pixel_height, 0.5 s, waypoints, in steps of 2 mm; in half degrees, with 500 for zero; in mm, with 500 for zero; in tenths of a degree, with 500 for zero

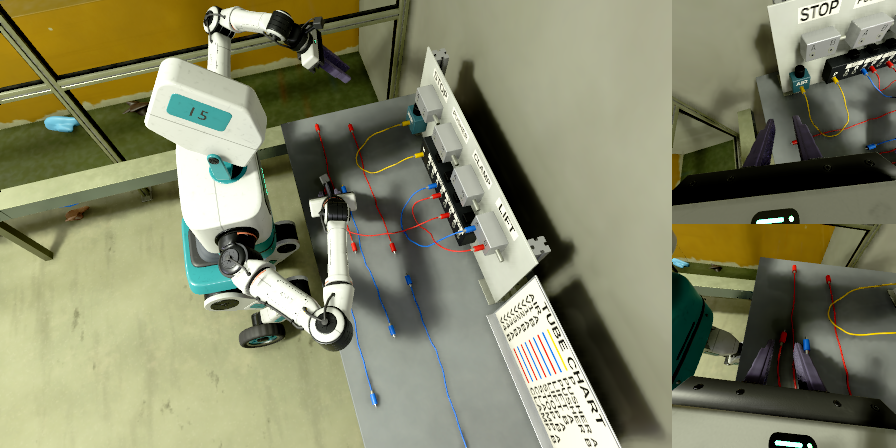R -63 1198 694, -11 74 66, 99 0 17, 36. L -7 1011 1017, 67 74 6, 9 0 -100, 34. Base. Camera 2109, -3 90 44, 100 3 0

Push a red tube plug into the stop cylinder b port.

R326192443500498500489 L344072549 B500500500
